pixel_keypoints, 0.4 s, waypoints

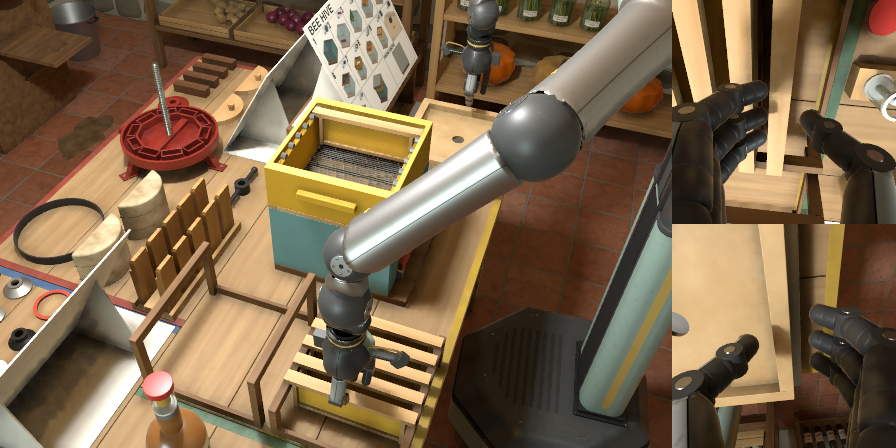R 363 -347 1762, 4 69 73, 37 -69 63, 41, tips 0 -30 145, 23 29 146, 0 29 147, -23 29 147. L 21 267 1097, 3 68 73, -37 69 -63, 26, tips 0 22 145, 23 -22 147, 0 -21 147, -23 -22 147. Base. Camera 1084, -1 -72 -69

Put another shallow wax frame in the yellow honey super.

R639246500632316499637294502t500500500i500500500m500500500r500500500 L510695528506771525516733527t500500500i500500499m500500501r500500500 B500500500
